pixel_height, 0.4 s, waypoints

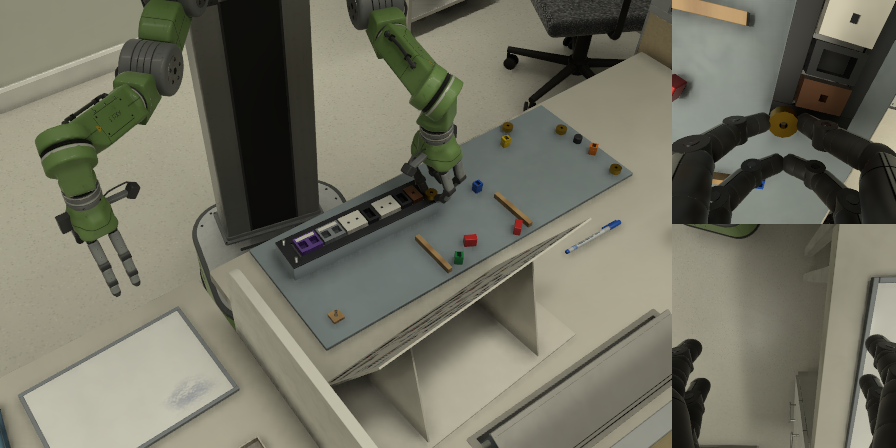R -421 1037 868, 0 100 0, 60 0 -80, 126, tips 18 -74 147, 18 74 147, -18 74 147, -18 -74 147. L 179 1063 1061, 10 99 10, -70 -1 72, 18, tips 19 16 146, 18 -18 146, -18 -6 143, -18 6 143. Base. Camera 1129, -1 74 67, 100 2 0

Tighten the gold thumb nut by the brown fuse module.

R105257092i500500500m500500500r500500500 L440190067500599500484t500488495i500518493m500511495r500489495 B500500500
